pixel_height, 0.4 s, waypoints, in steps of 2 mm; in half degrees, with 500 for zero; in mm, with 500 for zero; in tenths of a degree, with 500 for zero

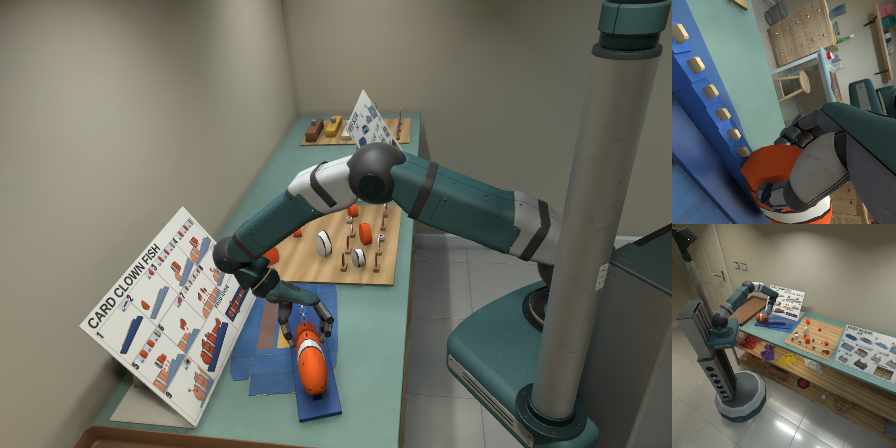R -127 726 742, 9 91 -39, 98 -1 21, 45, tips 16 16 124, 25 76 125, 6 77 125. Base. Camera 1637, -5 52 85, 100 9 0

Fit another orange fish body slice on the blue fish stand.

R307340452500500500485t501513498i500494499m500493498 B500500500
